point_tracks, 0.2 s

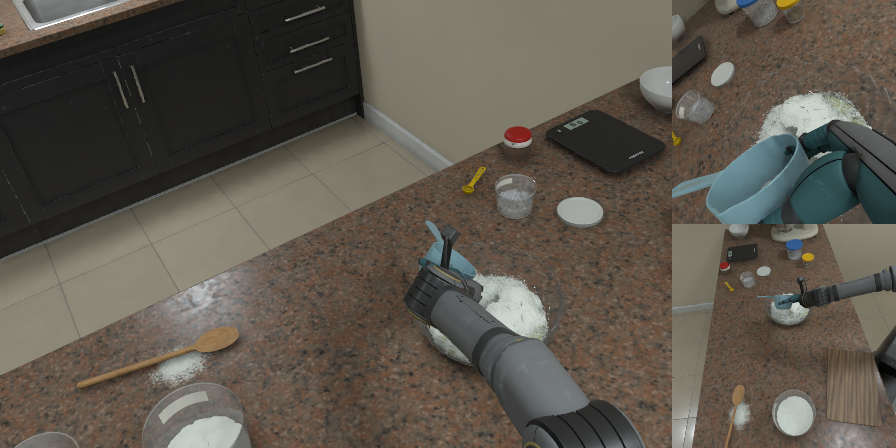R 177 80 1086, -24 -25 94, 84 43 33, 75, tips 12 -5 105, 17 84 106, 3 80 106. Camera 1834, -12 -76 -63
0: (478.7, 299.5, 0.974)
1: (422.0, 261.0, 1.071)
2: (468.8, 284.9, 1.102)
3: (0.012, -0.005, 0.105)
4: (0.017, 0.084, 0.106)
5: (0.003, 0.080, 0.106)

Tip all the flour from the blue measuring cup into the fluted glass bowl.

0: (478.4, 299.3, 0.974)
1: (425.6, 262.8, 1.073)
2: (465.1, 283.0, 1.100)
3: (0.013, 0.015, 0.107)
4: (0.017, 0.074, 0.108)
5: (0.003, 0.069, 0.104)
